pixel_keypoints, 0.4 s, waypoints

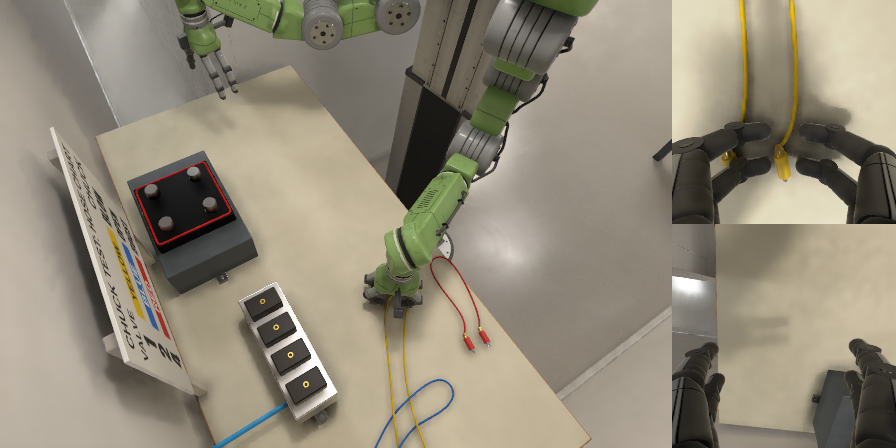R -321 -385 1043, -1 51 86, 65 66 -38, 126, tips 18 -74 147, 18 74 147, -18 74 147, -18 -74 147. L 127 170 935, -1 51 86, -99 -10 4, 23, tips 18 20 131, 18 -19 131, -18 -19 131, -18 19 131. Base. Camera 895, 1 -51 -86

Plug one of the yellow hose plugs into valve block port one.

R364216500362257500392301500 L559579510542606509562610508i500500501m500500500r500499500 B500500500
